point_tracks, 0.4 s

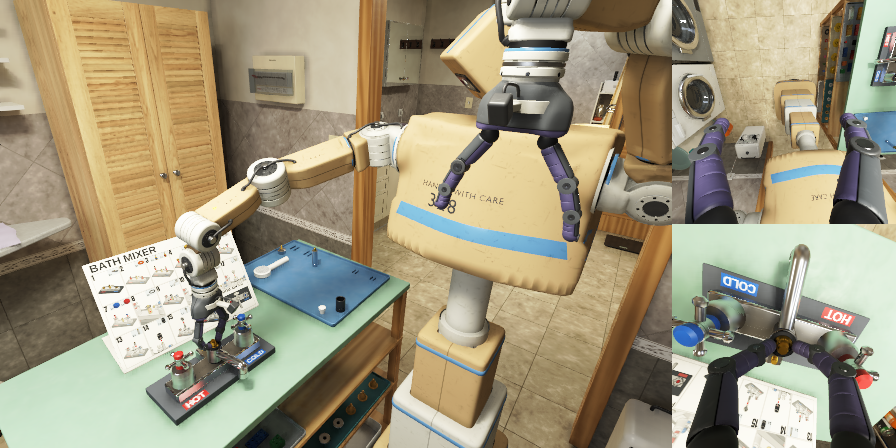R -307 292 925, -1 91 41, -40 37 -84, 18, tips 0 -17 145, 0 17 145. L 198 -14 442, -2 92 39, -78 -26 57, 126, tips 0 75 146, 0 -74 147. Base. Camera 759, 1 -91 -40
0: (206.0, 300.1, 0.876)
1: (217.5, 335.0, 0.941)
2: (207.1, 344.7, 0.909)
3: (0.000, -0.017, 0.145)
4: (0.000, 0.017, 0.145)
10: (522.8, 106.9, 0.395)
11: (442.8, 197.8, 0.484)
12: (570.2, 228.0, 0.401)
13: (0.000, 0.075, 0.146)
14: (0.000, -0.074, 0.147)
base: (0.000, 0.000, 0.000)

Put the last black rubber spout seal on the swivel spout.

0: (205.5, 300.3, 0.876)
1: (219.0, 333.5, 0.947)
2: (204.6, 346.8, 0.903)
3: (0.000, -0.026, 0.146)
4: (0.000, 0.024, 0.146)
10: (522.7, 107.0, 0.395)
11: (442.7, 197.9, 0.484)
12: (570.1, 228.1, 0.400)
